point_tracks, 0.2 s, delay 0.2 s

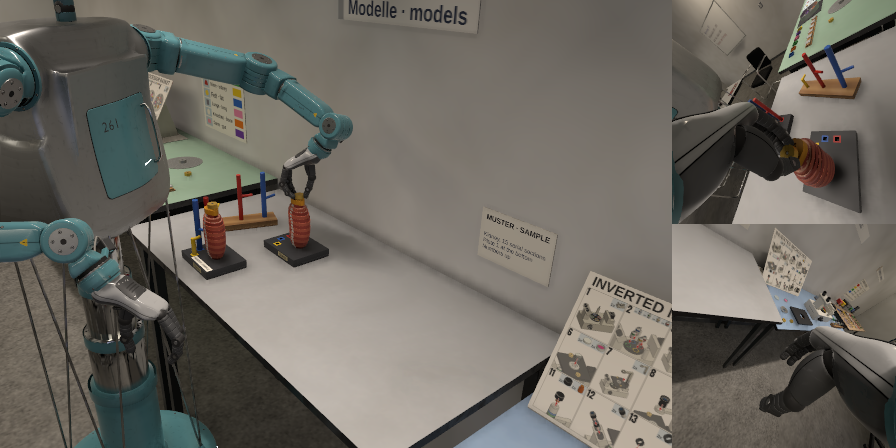R -303 206 943, 1 91 41, 97 9 -23, 65, tips 15 7 125, 21 87 126, 4 87 125. L -101 -84 1565, -1 91 41, 98 8 -17, 17, tips 15 -29 124, 22 -61 125, 5 -62 125. Base. Camera 750, 0 -91 -41
0: (140.6, 284.6, 0.895)
1: (128.3, 344.2, 0.953)
2: (174.7, 351.5, 0.934)
3: (0.015, 0.007, 0.125)
4: (0.021, 0.087, 0.126)
5: (0.004, 0.087, 0.125)
10: (297.3, 150.0, 1.517)
11: (304.8, 192.8, 1.562)
12: (291.5, 191.8, 1.568)
13: (0.015, -0.029, 0.124)
14: (0.022, -0.061, 0.125)
15: (0.005, -0.062, 0.125)
base: (0.000, 0.000, 0.000)

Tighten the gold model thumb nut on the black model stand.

0: (140.4, 284.8, 0.894)
1: (128.2, 344.4, 0.953)
2: (174.6, 351.7, 0.933)
10: (296.7, 149.9, 1.515)
11: (301.6, 192.7, 1.561)
12: (294.2, 191.6, 1.568)
13: (0.015, -0.051, 0.116)
14: (0.021, -0.048, 0.120)
15: (0.005, -0.054, 0.121)
